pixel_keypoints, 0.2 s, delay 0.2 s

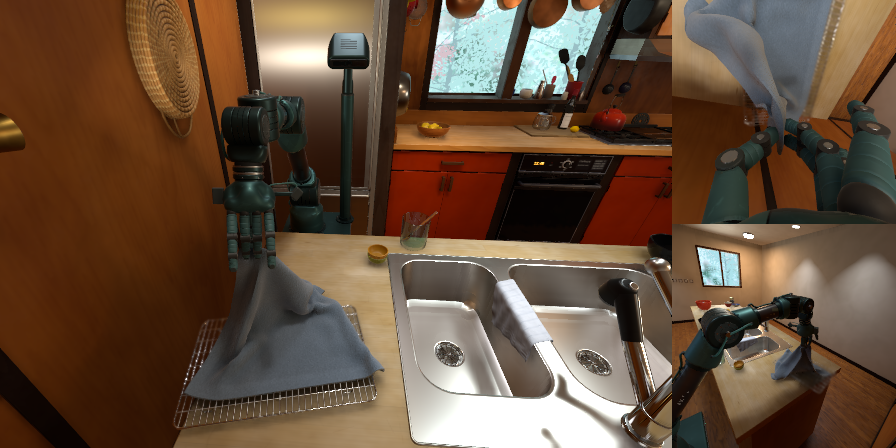R -177 54 630, -2 98 22, 29 22 -93, 3, tips 0 -15 144, 35 79 145, 12 6 148, -12 6 147, -35 77 145. Camera 1552, 0 -85 -52

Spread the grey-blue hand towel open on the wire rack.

R412454515415536513415539522t500513494i500500500m500487493r500489495l500500500
